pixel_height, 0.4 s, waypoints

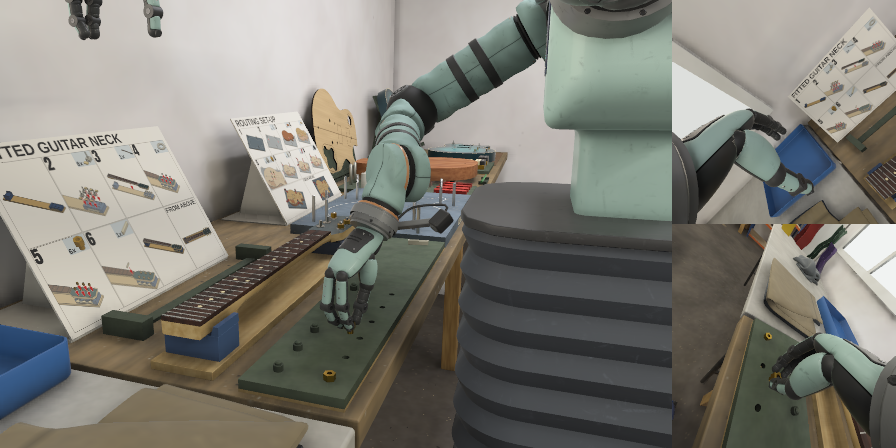R 19 288 670, 0 100 0, -73 0 -68, 6, tips 12 30 104, 20 48 105, 5 49 106. L -227 -60 630, 0 100 0, 94 0 -34, 70, tips 12 2 105, 18 -80 105, 3 -81 105. Base. Camera 329, 0 24 97, 100 0 0

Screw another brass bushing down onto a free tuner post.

R369267057500470499494t500509497i499497499m500494497 L121026389500500500500t500500500i500500500m500500500 B500500500
